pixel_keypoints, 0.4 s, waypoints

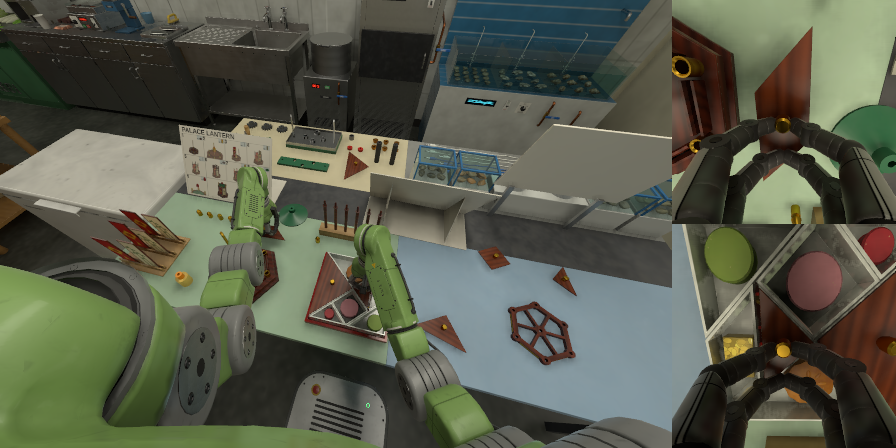R 94 195 789, 1 61 79, -98 -16 14, 8, tips 18 -12 145, 18 12 145, -18 5 145, -18 -5 145. L -254 20 922, 0 61 79, 24 -77 59, 9, tips 19 11 146, 18 -14 146, -18 -5 145, -18 5 145. Base. Camera 1656, 0 -61 -79

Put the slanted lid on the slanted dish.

R530561501533588500522584502t500497500i500503500m500503500r500497500 L427476500435504496434508504t500474485i500538475m500535475r500466475
